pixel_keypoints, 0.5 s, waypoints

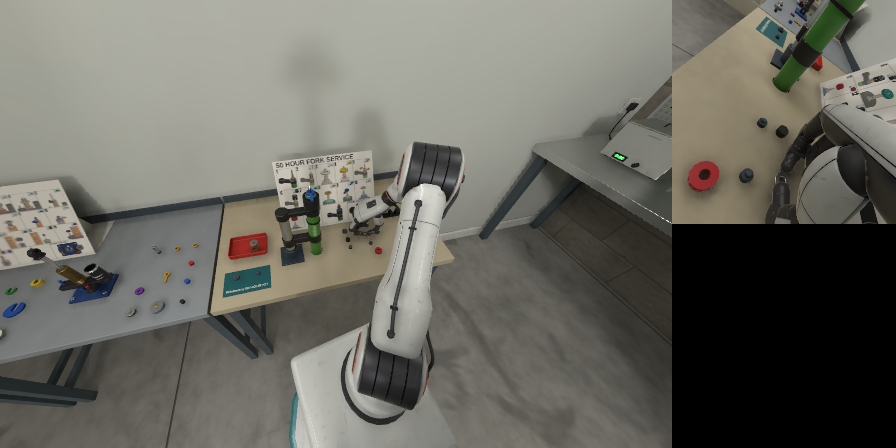R 125 46 984, 0 67 74, -100 2 -2, 6, tips 24 46 155, 26 84 157, 9 64 90, -14 60 80, -31 59 73. Base. Head -23 48. Camera 1521, 0 -67 -74

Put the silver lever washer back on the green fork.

R529465429527497435524497436t501505498i500495498m500500499r500502498l501500500 B500500500
